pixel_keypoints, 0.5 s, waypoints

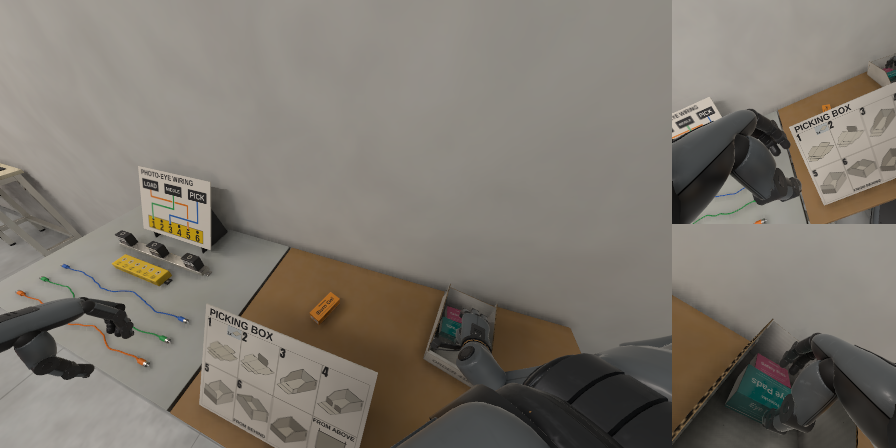R 396 330 704, 21 51 83, 51 -78 35, 64, tips 17 6 124, 27 87 125, 6 87 125, -16 87 121. L -380 204 367, 24 79 56, -26 61 -75, 43, tips 17 -17 123, 26 -76 125, 6 -76 124, -15 -77 121. Base. Camera 759, 0 -77 -64

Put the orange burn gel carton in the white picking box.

R641633454624661463631626460t500500500i500500500m500500500r500500500 L194620501249712506286658496t500500500i500500500m500500500r500500500 B500500500
